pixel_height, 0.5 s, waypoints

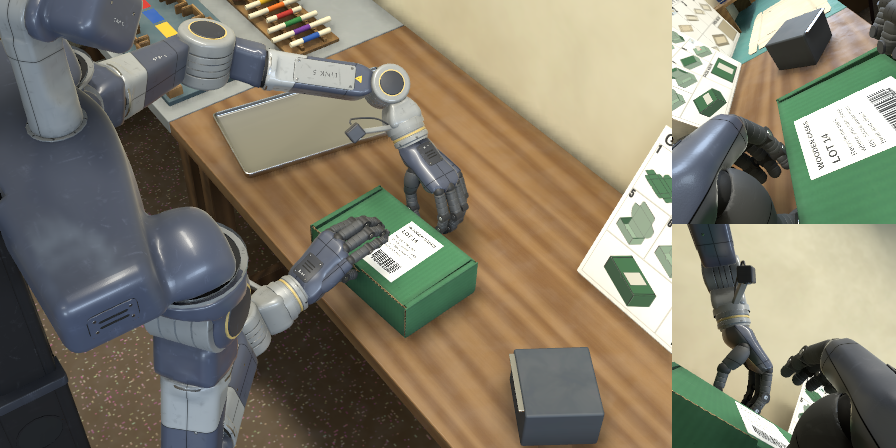R 3 1159 1108, 69 48 54, 38 -88 30, 80, tips 15 -1 124, 21 94 126, 4 95 126, -13 95 122, -27 95 107. L 117 1200 1205, -1 97 -23, -69 16 70, 38, tips 15 -20 124, 21 -73 125, 4 -73 125, -12 -74 121, -27 -75 109. Base. Camera 1259, -2 70 71, 100 3 0

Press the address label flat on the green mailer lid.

R358250100501500499495t501506501i500500500m500500500r500500500l500500500 L430221058500500500501t503500501i500499501m500500500r500500500l500500500 B500500500
